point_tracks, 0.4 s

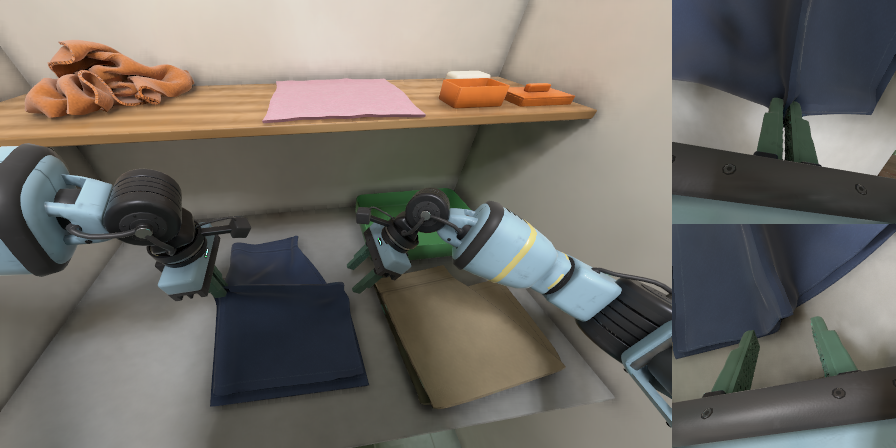R 44 113 523, -57 67 49, -15 -66 74, 52. L -216 119 443, 5 67 74, 15 73 -67, 5. Base. Head -3 42. Camera 1324, 0 -74 -67
0: (392.7, 240.0, 0.465)
1: (358.7, 289.0, 0.497)
2: (351.8, 262.0, 0.549)
10: (184.6, 249.1, 0.354)
11: (216.9, 293.4, 0.435)
12: (219.3, 281.3, 0.452)
base: (0.000, 0.000, 0.000)
head: (-0.051, 0.734)

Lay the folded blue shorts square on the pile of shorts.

0: (376.4, 238.6, 0.457)
1: (349.0, 289.6, 0.496)
2: (343.1, 263.0, 0.548)
10: (184.3, 249.0, 0.354)
11: (217.0, 292.2, 0.436)
12: (219.0, 282.3, 0.450)
head: (-0.053, 0.734)
